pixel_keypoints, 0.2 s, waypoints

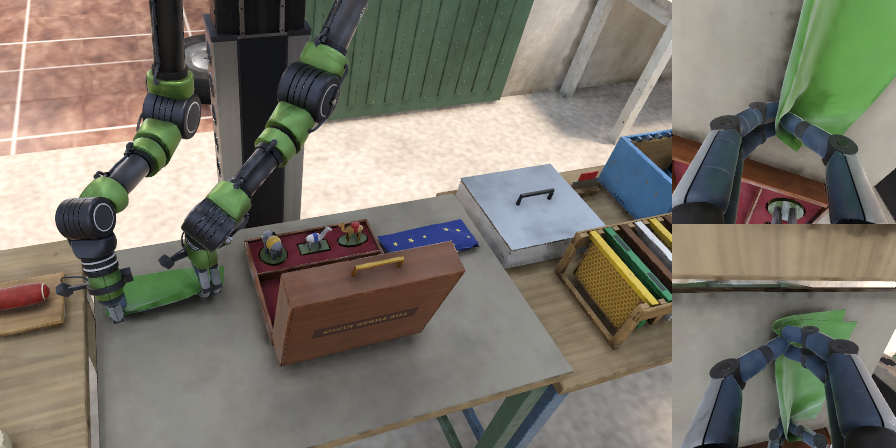R -441 170 1124, -14 55 82, -39 -79 47, 0, tips 0 -4 141, 12 7 144, -12 6 144. L -276 135 1184, -5 77 63, -53 -56 64, 0, tips 0 4 142, 12 -7 145, -12 -7 144. Base. Camera 985, 9 -70 -71

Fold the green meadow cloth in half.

R272590502284636503282623503t500513493i500489495m500490495 L364536501368595502372604502t500486493i500514494m500513494 B500500500
